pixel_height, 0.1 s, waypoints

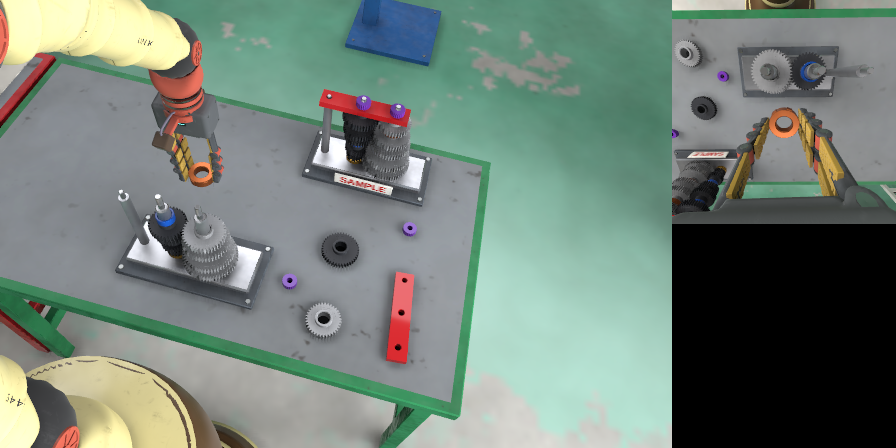R -196 777 596, 0 100 0, -98 0 21, 47. Base. Camera 1007, 6 85 53, 100 -7 0

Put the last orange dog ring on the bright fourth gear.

R194181266499502500491 B500501500
